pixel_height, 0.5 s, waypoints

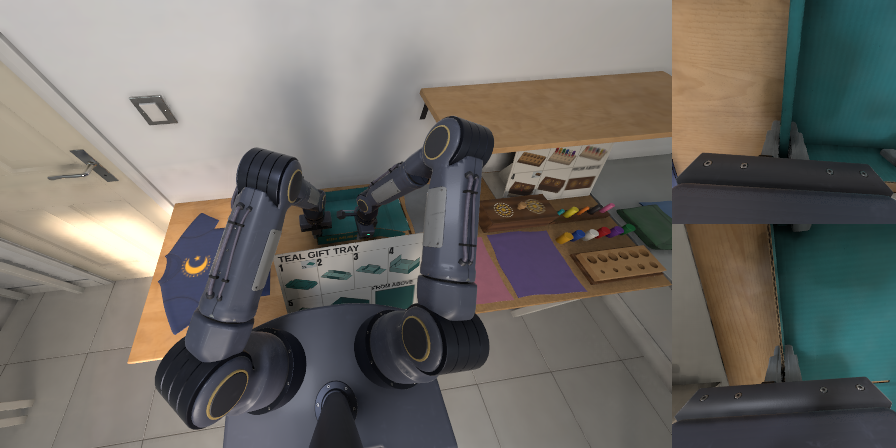R 91 780 433, -8 100 -1, -16 0 99, 2. L -72 785 440, 0 100 0, 99 0 15, 11. Base. Head -8 58. Camera 809, 0 85 53, 100 0 0

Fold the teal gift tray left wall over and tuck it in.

R359235026501500499498 L316234024500500500493 B500500500 E499500
